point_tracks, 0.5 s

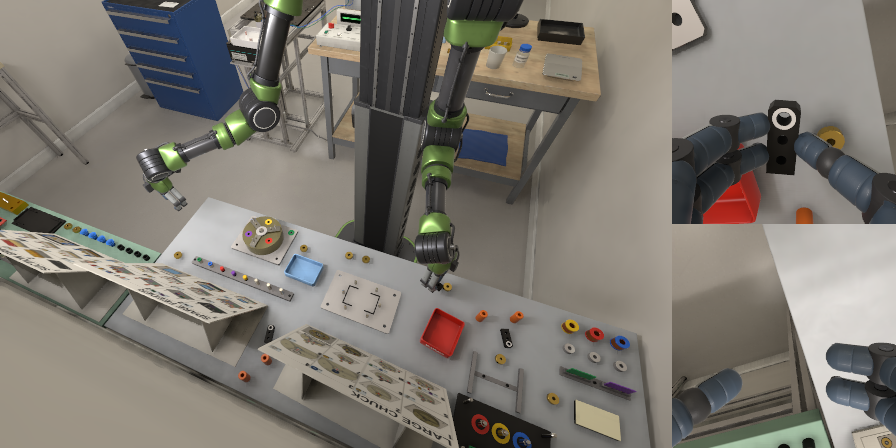R -575 -75 1136, 4 58 81, 82 45 -36, 50, tips 0 -34 131, 12 33 132, -12 33 132. L 297 171 955, 5 67 74, 75 -51 41, 15, tips 0 16 144, 12 -17 145, -12 -17 146. Base. Camera 1808, -4 -58 -81
0: (156.5, 178.6, 1.038)
1: (167.2, 197.9, 1.148)
2: (179.6, 206.2, 1.123)
3: (0.000, -0.034, 0.131)
4: (0.012, 0.033, 0.132)
5: (-0.012, 0.033, 0.132)
10: (442.4, 256.6, 0.866)
11: (438.0, 276.9, 0.962)
12: (430.6, 283.8, 0.947)
13: (0.000, 0.016, 0.144)
14: (0.012, -0.017, 0.145)
15: (-0.012, -0.017, 0.146)
base: (0.000, 0.000, 0.000)

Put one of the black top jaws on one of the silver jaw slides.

0: (156.4, 178.7, 1.038)
1: (167.1, 197.9, 1.148)
2: (179.6, 206.3, 1.122)
3: (0.000, -0.035, 0.131)
10: (430.0, 261.1, 0.845)
11: (425.0, 284.5, 0.935)
12: (418.7, 286.7, 0.930)
13: (0.000, 0.007, 0.141)
14: (0.012, -0.011, 0.143)
15: (-0.012, -0.010, 0.144)
